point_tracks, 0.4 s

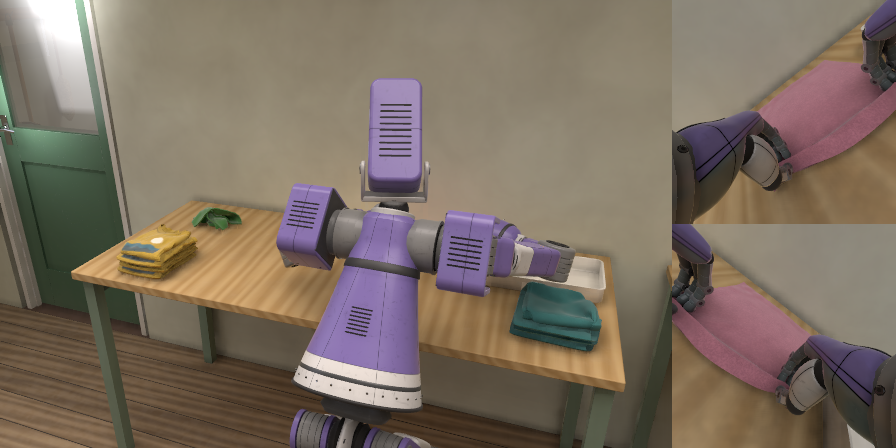R 390 144 1842, 3 90 43, 33 -41 85, 6, tips 17 41 120, 21 60 123, 4 64 123, -13 64 122. L 212 115 1916, 3 90 43, -43 40 -81, 8, tips 16 -39 121, 21 -61 123, 4 -64 123, -13 -64 122. Base. Camera 879, -1 -92 -39
0: (459.1, 234.5, 1.791)
1: (456.1, 270.1, 1.831)
2: (457.3, 266.1, 1.853)
3: (0.017, 0.041, 0.120)
4: (0.021, 0.060, 0.123)
5: (0.004, 0.064, 0.123)
6: (-0.013, 0.064, 0.122)
10: (399.3, 225.1, 1.865)
11: (397.4, 259.6, 1.904)
12: (400.2, 255.8, 1.927)
13: (0.016, -0.039, 0.121)
14: (0.021, -0.061, 0.123)
15: (0.004, -0.064, 0.123)
16: (-0.013, -0.064, 0.122)
base: (0.000, 0.000, 0.000)

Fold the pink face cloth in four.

0: (459.3, 234.7, 1.796)
1: (456.5, 269.8, 1.838)
2: (457.4, 266.8, 1.855)
3: (0.017, 0.046, 0.119)
4: (0.021, 0.055, 0.122)
5: (0.004, 0.059, 0.124)
6: (-0.013, 0.060, 0.122)
10: (399.6, 225.8, 1.870)
11: (398.1, 259.6, 1.912)
12: (400.1, 256.9, 1.929)
13: (0.016, -0.045, 0.119)
14: (0.021, -0.056, 0.122)
15: (0.004, -0.060, 0.123)
16: (-0.013, -0.060, 0.122)
